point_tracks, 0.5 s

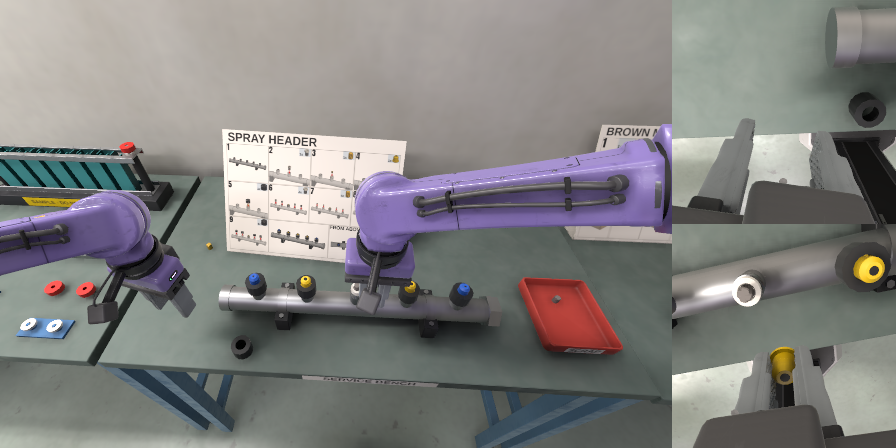R 61 123 519, 0 69 72, 100 6 -5, 18. L -289 142 549, 1 69 72, 96 20 -20, 45. Base. Head 5 46. Camera 622, 0 -69 -72
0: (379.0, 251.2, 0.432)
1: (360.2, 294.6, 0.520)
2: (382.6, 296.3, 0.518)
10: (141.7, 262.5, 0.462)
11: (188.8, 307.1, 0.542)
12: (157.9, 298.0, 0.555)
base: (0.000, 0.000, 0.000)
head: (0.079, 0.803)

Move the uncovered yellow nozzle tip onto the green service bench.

0: (386.4, 304.8, 0.462)
1: (372.5, 338.1, 0.549)
2: (383.8, 339.0, 0.547)
10: (151.4, 203.9, 0.546)
11: (185.3, 253.2, 0.621)
12: (167.6, 241.1, 0.644)
